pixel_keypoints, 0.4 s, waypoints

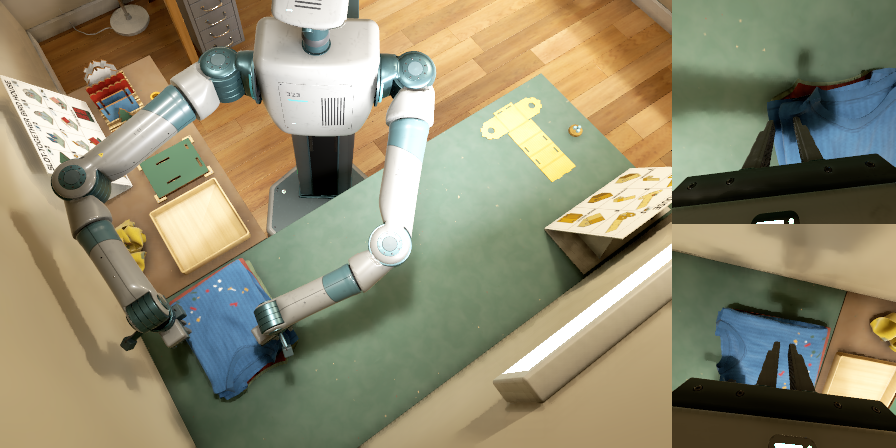R -413 283 1226, -1 35 94, -60 -75 28, 16. L -159 320 1349, 0 35 94, -82 54 -21, 34. Base. Camera 1452, 1 -35 -94

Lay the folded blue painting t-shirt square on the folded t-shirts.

R333644500 L441651508438667507454651507 B500500500
